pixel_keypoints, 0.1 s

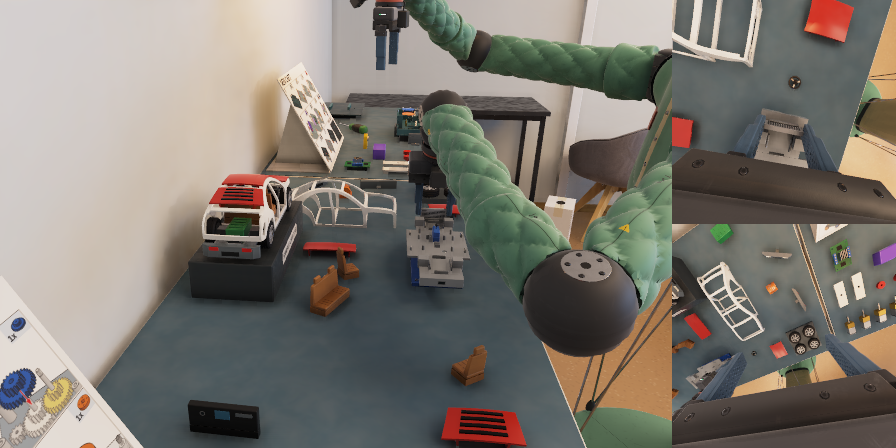R 120 -381 1334, 0 93 38, 32 -36 88, 110. L 199 -33 1159, 2 80 60, 100 4 -9, 51. Camera 1336, 1 -93 -38

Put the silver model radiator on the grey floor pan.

R552176500543262500556253500 L601399500616477500575474501
